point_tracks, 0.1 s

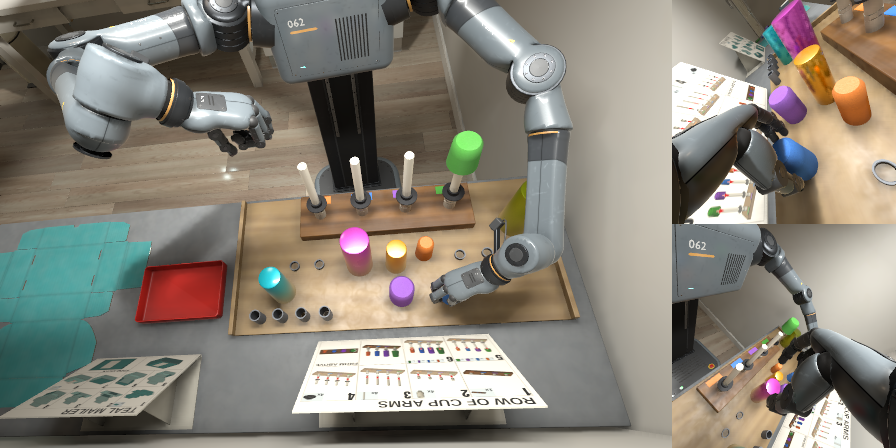R -150 -141 621, 15 43 89, 95 -30 -1, 31, tips 17 14 124, 26 79 125, 6 44 75, -13 41 66. L 283 157 856, 14 44 89, 96 -29 -1, 65, tips 17 -6 124, 27 -88 125, 6 -88 124, -13 -40 67. Base. Camera 948, -14 -43 -89
0: (218.2, 89.4, 0.514)
1: (234.5, 146.3, 0.621)
2: (262.5, 137.3, 0.621)
3: (0.017, 0.014, 0.124)
4: (0.026, 0.079, 0.125)
5: (0.006, 0.044, 0.075)
6: (-0.013, 0.041, 0.066)
10: (461.8, 272.4, 0.750)
11: (470.0, 283.2, 0.856)
12: (436.0, 293.5, 0.856)
13: (0.017, -0.006, 0.124)
14: (0.027, -0.088, 0.125)
15: (0.006, -0.088, 0.124)
16: (-0.013, -0.040, 0.067)
base: (0.000, 0.000, 0.000)

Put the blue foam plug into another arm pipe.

0: (218.2, 89.6, 0.514)
1: (234.6, 146.4, 0.621)
2: (262.5, 137.5, 0.621)
3: (0.017, 0.013, 0.124)
4: (0.027, 0.079, 0.125)
5: (0.006, 0.043, 0.075)
10: (461.6, 273.1, 0.750)
11: (467.4, 284.5, 0.857)
12: (438.2, 293.3, 0.857)
13: (0.017, -0.013, 0.124)
14: (0.026, -0.080, 0.125)
15: (0.006, -0.079, 0.124)
